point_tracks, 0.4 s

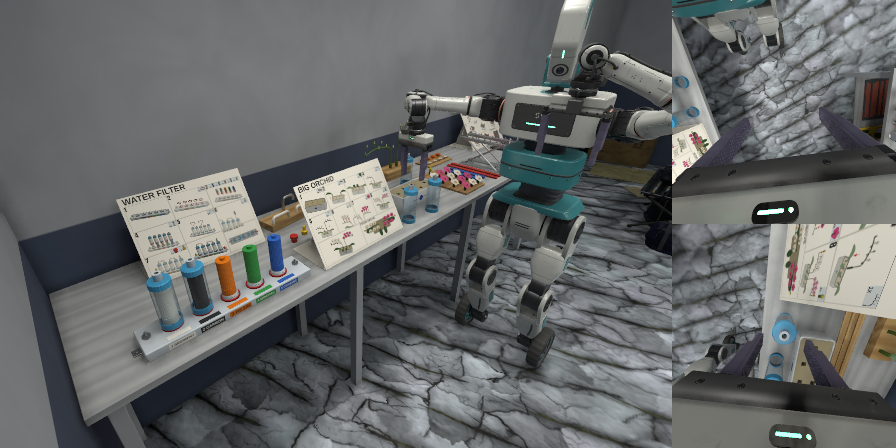R 305 -196 1405, 3 88 48, -67 -34 66, 76. L 657 -197 1016, 2 88 48, 67 34 -66, 128. Base. Camera 1516, -2 -88 -48
0: (414.0, 144.1, 1.347)
1: (421.7, 176.8, 1.373)
2: (402.1, 170.8, 1.437)
10: (575.6, 111.8, 0.959)
11: (592.5, 160.4, 0.967)
12: (536.2, 149.4, 1.065)
base: (0.000, 0.000, 0.000)

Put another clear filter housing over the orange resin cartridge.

0: (412.5, 158.5, 1.374)
1: (420.0, 190.3, 1.399)
2: (400.9, 183.9, 1.463)
10: (575.6, 111.7, 0.959)
11: (592.6, 160.4, 0.967)
12: (536.2, 149.3, 1.065)
